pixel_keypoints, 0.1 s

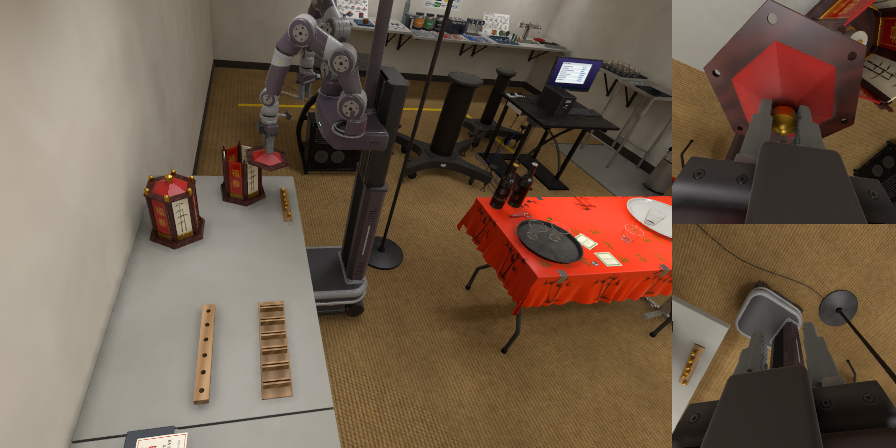R -168 -672 1996, -13 76 63, 57 -47 68, 40. L -284 -317 1584, -14 76 63, -44 -62 65, 27. Base. Camera 1105, 13 -76 -63

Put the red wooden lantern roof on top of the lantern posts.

R469275500464311500471307500 L432345502430383496432386508 B500500500
